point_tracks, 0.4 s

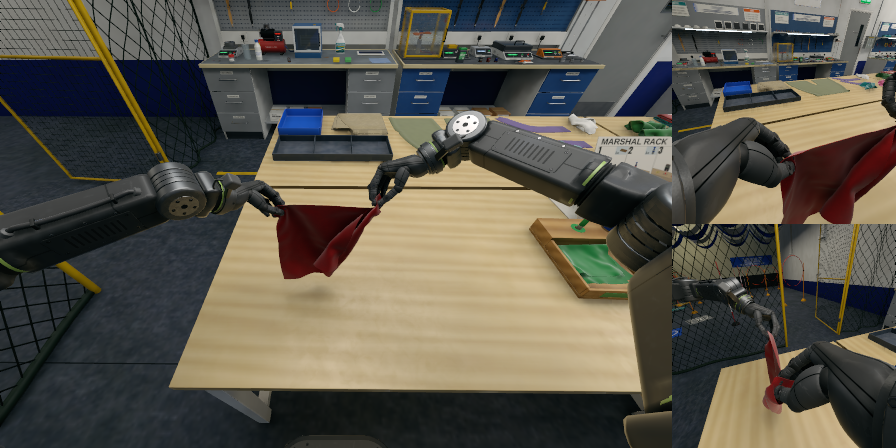R 88 -44 503, -41 91 9, -82 -41 40, 0, tips 12 38 102, 17 46 105, 3 47 104, -10 42 102, -23 44 92. L -122 -28 539, 65 55 52, -3 70 -71, 0, tips 13 -38 103, 18 -48 104, 4 -48 104, -11 -44 102, -23 -46 91. Base. Head 0 45. Camera 636, 0 -70 -71
0: (403.5, 146.6, 0.492)
1: (382.6, 203.4, 0.499)
2: (373.9, 199.8, 0.507)
3: (0.012, 0.038, 0.102)
4: (0.017, 0.046, 0.105)
5: (0.003, 0.047, 0.104)
6: (-0.010, 0.042, 0.102)
7: (-0.023, 0.044, 0.092)
10: (231.5, 174.4, 0.476)
11: (278.3, 213.4, 0.532)
12: (280.0, 207.3, 0.546)
13: (0.013, -0.038, 0.103)
14: (0.018, -0.048, 0.104)
15: (0.004, -0.048, 0.104)
16: (-0.011, -0.044, 0.102)
17: (-0.023, -0.046, 0.091)
base: (0.000, 0.000, 0.000)
head: (-0.001, 0.786)

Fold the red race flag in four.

0: (403.4, 146.8, 0.493)
1: (382.6, 203.6, 0.500)
2: (373.9, 199.9, 0.508)
3: (0.014, 0.043, 0.100)
4: (0.018, 0.042, 0.104)
5: (0.003, 0.045, 0.103)
6: (-0.010, 0.043, 0.102)
7: (-0.023, 0.045, 0.092)
10: (226.0, 167.3, 0.451)
11: (273.0, 210.0, 0.514)
12: (274.6, 203.7, 0.528)
13: (0.014, -0.044, 0.100)
14: (0.017, -0.043, 0.103)
15: (0.004, -0.047, 0.104)
16: (-0.011, -0.045, 0.102)
17: (-0.023, -0.047, 0.091)
